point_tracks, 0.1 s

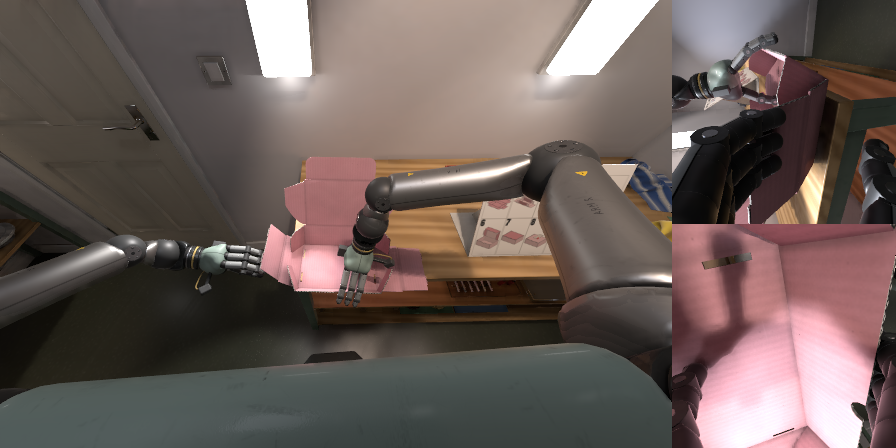R 41 168 677, -19 74 65, -11 64 -76, 126, tips 0 -75 144, 23 71 147, 0 71 146, -23 71 146. L -215 116 633, 94 17 28, -33 53 78, 68, tips 0 77 144, 23 -8 147, 0 -8 147, -23 -8 147. Base. Head -4 54. Camera 1502, 0 -59 -81
0: (358.6, 252.5, 0.599)
1: (350.0, 260.0, 0.732)
2: (346.7, 300.3, 0.621)
3: (0.000, -0.075, 0.144)
4: (0.023, 0.071, 0.147)
5: (0.000, 0.071, 0.146)
6: (-0.023, 0.071, 0.146)
10: (212.1, 258.7, 0.599)
11: (257.9, 269.8, 0.667)
12: (259.8, 257.6, 0.598)
13: (0.000, 0.077, 0.144)
14: (0.023, -0.008, 0.147)
15: (0.000, -0.008, 0.147)
16: (-0.023, -0.008, 0.147)
base: (0.000, 0.000, 0.000)
head: (-0.068, 0.941)

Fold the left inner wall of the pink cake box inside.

0: (358.9, 252.2, 0.608)
1: (350.3, 261.2, 0.739)
2: (347.2, 300.1, 0.625)
3: (0.000, -0.077, 0.144)
5: (0.000, 0.071, 0.147)
6: (-0.023, 0.071, 0.147)
10: (218.9, 243.7, 0.628)
11: (262.4, 255.9, 0.695)
12: (263.6, 244.4, 0.619)
13: (0.000, 0.078, 0.144)
14: (0.023, -0.008, 0.146)
15: (0.000, -0.013, 0.148)
16: (-0.023, -0.008, 0.146)
